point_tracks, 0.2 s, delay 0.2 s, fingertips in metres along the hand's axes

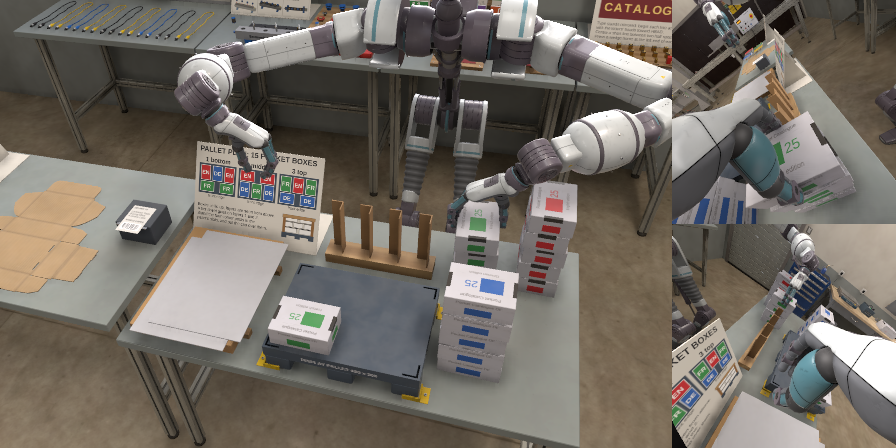R -212 -150 1598, 5 74 67, 96 16 -25, 31, tips 22 32 153, 30 83 155, 6 84 155. L 385 -9 1610, 4 74 67, 98 9 -16, 106, tips 21 3 153, 30 -124 155, 6 -124 155. Base. Camera 2035, -5 -74 -67
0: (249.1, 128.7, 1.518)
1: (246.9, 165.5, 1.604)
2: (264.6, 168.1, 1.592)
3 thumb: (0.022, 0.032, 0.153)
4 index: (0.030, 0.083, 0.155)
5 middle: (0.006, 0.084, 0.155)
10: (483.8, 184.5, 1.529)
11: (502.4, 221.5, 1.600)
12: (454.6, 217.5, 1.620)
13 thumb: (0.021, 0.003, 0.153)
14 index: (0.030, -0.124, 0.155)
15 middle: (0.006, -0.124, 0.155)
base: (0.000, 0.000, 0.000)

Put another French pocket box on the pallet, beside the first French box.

0: (249.1, 128.8, 1.518)
1: (246.9, 165.6, 1.604)
2: (264.6, 168.2, 1.592)
4 index: (0.030, 0.084, 0.155)
10: (482.7, 179.1, 1.509)
11: (498.6, 216.1, 1.582)
12: (455.9, 213.6, 1.597)
13 thumb: (0.023, -0.036, 0.152)
14 index: (0.029, -0.101, 0.158)
15 middle: (0.006, -0.110, 0.155)
